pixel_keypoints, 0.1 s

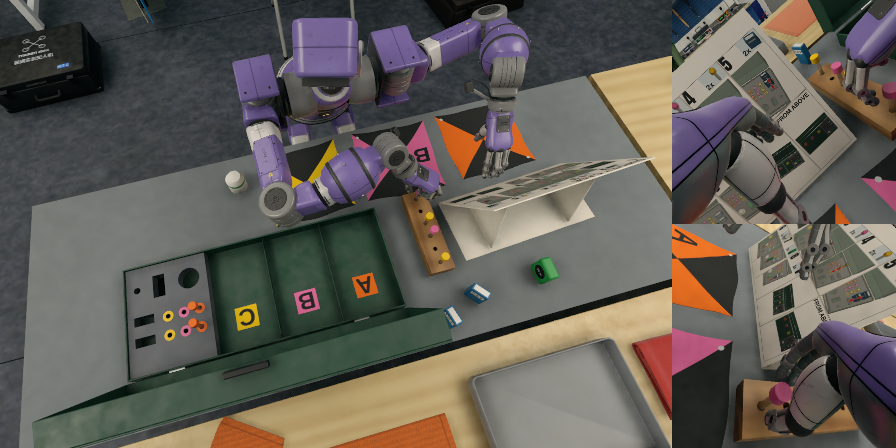R 237 -93 1041, 2 38 93, 98 19 -10, 37, tips 15 21 124, 23 73 125, 6 72 125, -10 40 66. L 402 -187 1007, 2 38 93, -9 -92 38, 96, tips 15 12 123, 21 -106 124, 4 -106 125, -13 -107 122. Base. Camera 1022, -2 -38 -93

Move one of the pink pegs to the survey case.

R591416500573447500590452501t500504500i500497500m500495500r500501499 L661357500 B500500500
